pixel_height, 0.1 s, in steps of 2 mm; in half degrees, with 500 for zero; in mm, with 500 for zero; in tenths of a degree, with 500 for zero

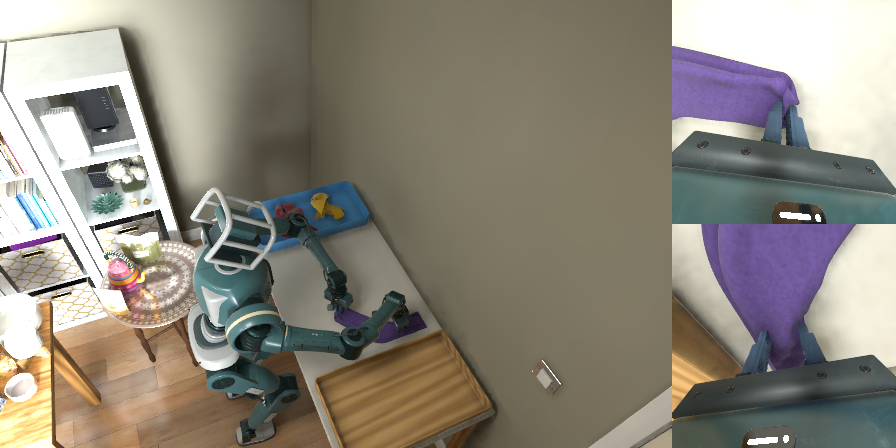R 329 1673 995, 20 98 8, -37 0 93, 39. L 88 1675 1058, 9 99 -6, -83 11 54, 8. Base. Camera 2451, 3 73 68, 100 -4 0

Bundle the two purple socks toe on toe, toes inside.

R397325387500500500499 L339310387500500500495
